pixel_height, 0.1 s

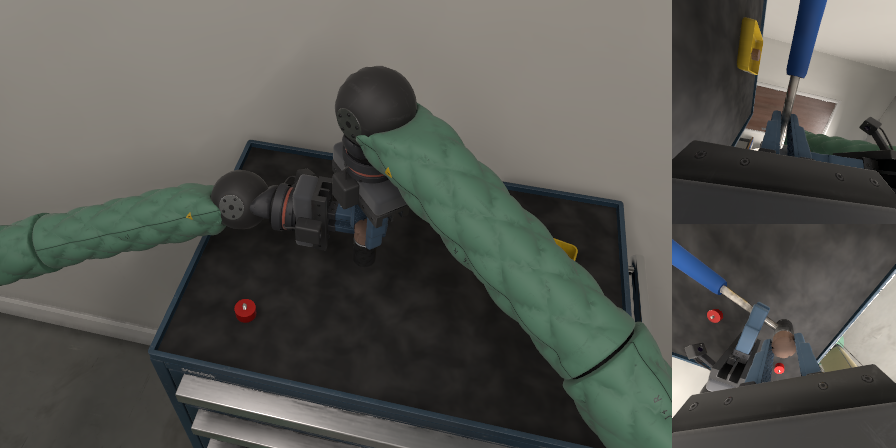R 40 651 528, -1 100 -1, 47 0 -88, 30. L 62 694 571, 97 0 -23, 0 -100 0, 10. Camera 817, 0 77 64, 100 0 0

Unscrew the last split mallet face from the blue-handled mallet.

R365228166501458500497 L378224125501500499490
